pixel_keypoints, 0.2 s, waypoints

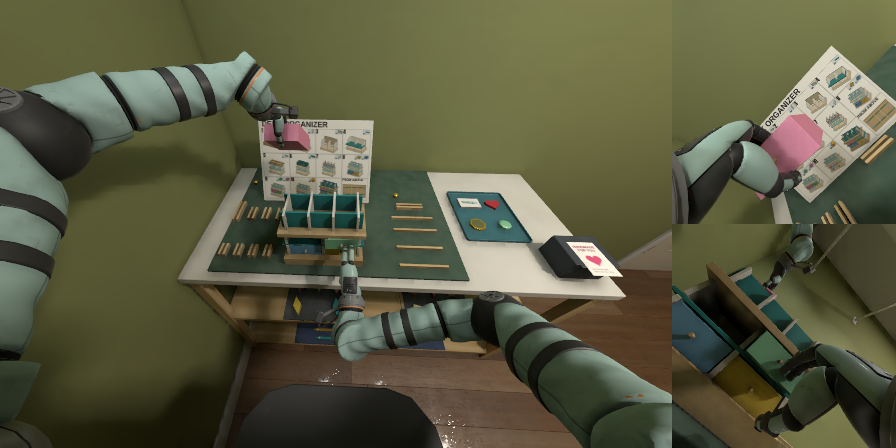R 30 101 631, 3 -34 94, 5 -94 -34, 56, tips 13 5 105, 18 74 106, 3 73 105. L -144 -224 603, 0 61 79, -4 79 -61, 10, tips 13 -27 104, 18 -49 104, 4 -50 103. Base. Camera 1414, 0 -68 -73

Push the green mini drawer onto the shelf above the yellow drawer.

R510587507509568508510529504t500500500i500499500m500500500 L436304499445378504447371495t501490497i499503499m500502499 B500500500
